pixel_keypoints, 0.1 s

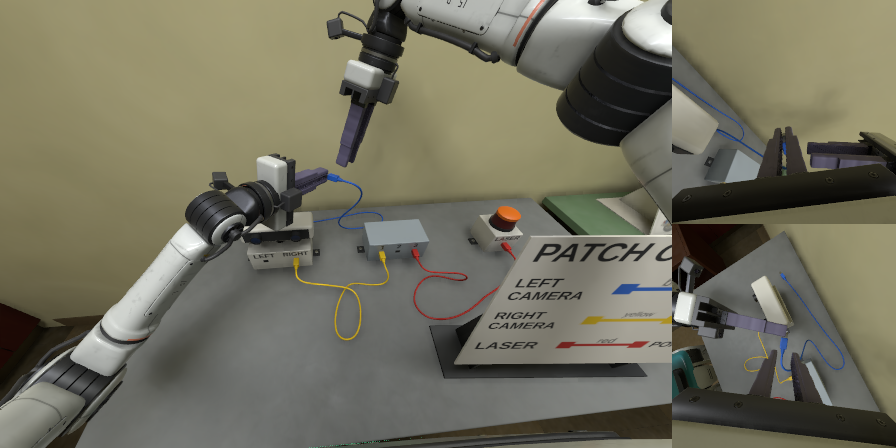R 22 -142 478, -27 74 62, 47 -46 75, 26. L -35 -111 515, 52 -40 76, 14 -84 -53, 7. Base. Head -4 46. Camera 556, 0 -70 -72

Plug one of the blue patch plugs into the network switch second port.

R529309500 L453451498490420494489433488 E500499
